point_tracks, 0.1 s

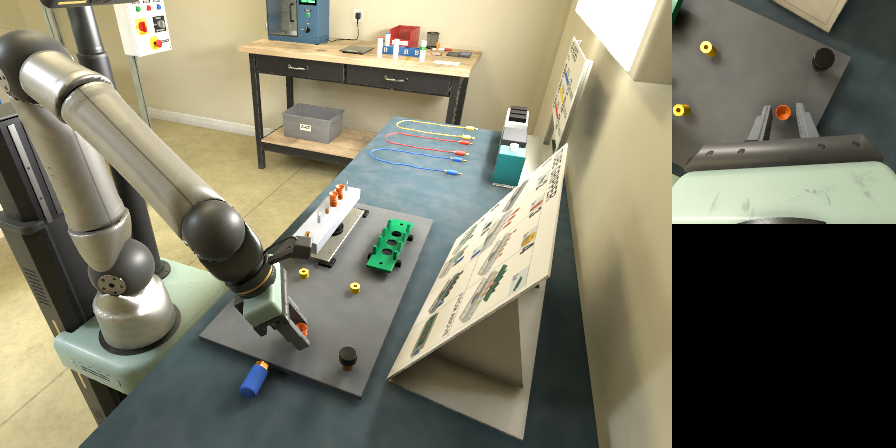R -58 169 650, 45 72 53, 14 53 -83, 34. Camera 529, 2 -84 -54
0: (256.7, 281.0, 0.586)
1: (297.4, 317.7, 0.673)
2: (299.5, 343.4, 0.628)

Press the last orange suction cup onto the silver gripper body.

0: (256.8, 280.8, 0.587)
1: (297.9, 323.6, 0.662)
2: (298.9, 336.9, 0.639)
